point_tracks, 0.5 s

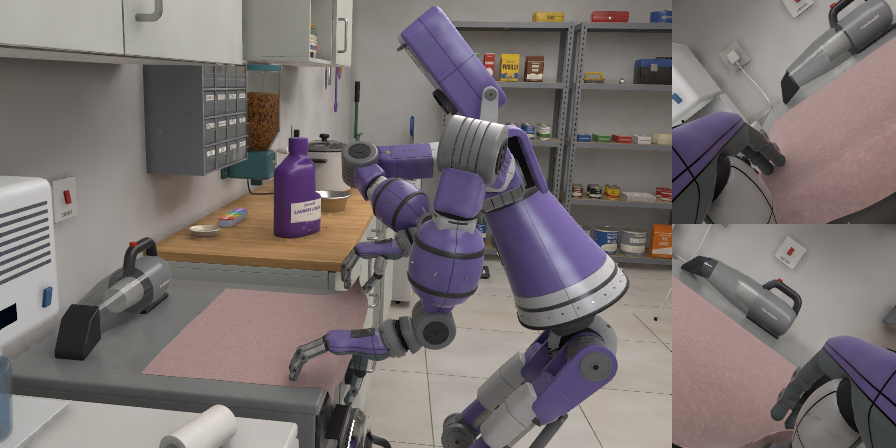R 42 141 1554, -44 87 21, -90 -44 -5, 19, tips 15 27 125, 21 62 126, 4 60 126, -13 63 122. L -22 275 1165, -47 85 22, 88 48 2, 89, tips 15 5 124, 21 -98 125, 4 -99 126, -12 -99 121. Camera 502, 2 -98 -21
0: (377.3, 239.2, 1.529)
1: (361.1, 288.3, 1.554)
2: (345.8, 280.8, 1.553)
3: (0.015, 0.027, 0.125)
4: (0.021, 0.062, 0.126)
5: (0.004, 0.060, 0.126)
6: (-0.013, 0.063, 0.122)
10: (355.4, 325.5, 1.138)
11: (349.7, 397.6, 1.166)
12: (294.4, 367.7, 1.164)
13: (0.015, 0.005, 0.124)
14: (0.021, -0.098, 0.125)
15: (0.004, -0.099, 0.126)
16: (-0.012, -0.099, 0.121)

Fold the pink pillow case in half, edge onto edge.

0: (380.2, 240.9, 1.530)
1: (360.3, 288.1, 1.555)
2: (352.5, 284.3, 1.554)
3: (0.015, 0.037, 0.125)
4: (0.021, 0.051, 0.126)
5: (0.004, 0.048, 0.126)
6: (-0.013, 0.051, 0.122)
10: (355.4, 325.8, 1.138)
11: (349.6, 397.7, 1.166)
12: (294.6, 368.1, 1.164)
15: (0.004, -0.098, 0.126)
